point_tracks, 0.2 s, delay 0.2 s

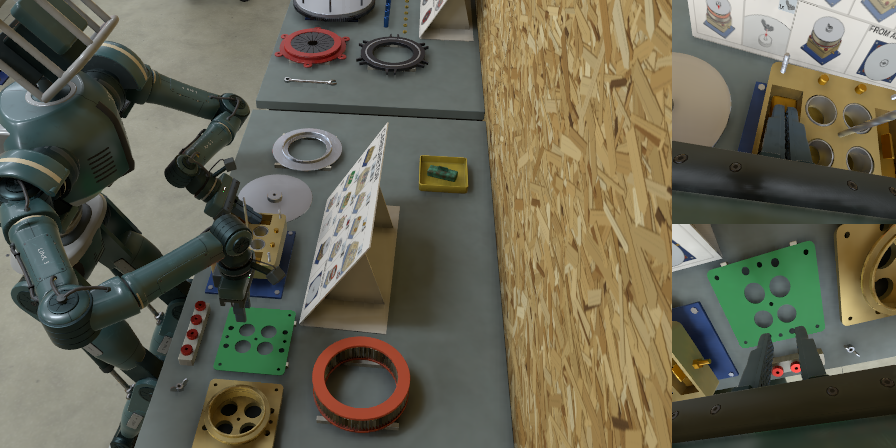R -187 172 1380, 1 73 68, -13 68 -72, 26. L -193 -13 1642, 77 52 37, -11 68 -73, 2. Base. Camera 2019, -1 -73 -68
0: (235.4, 267.8, 1.298)
1: (244.5, 299.9, 1.397)
2: (239.3, 317.5, 1.364)
10: (212.8, 190.9, 1.597)
11: (253.7, 220.9, 1.634)
12: (255.4, 214.7, 1.650)
base: (0.000, 0.000, 0.000)

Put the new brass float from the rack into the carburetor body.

10: (212.7, 190.8, 1.597)
11: (253.4, 221.9, 1.631)
12: (255.7, 213.5, 1.653)
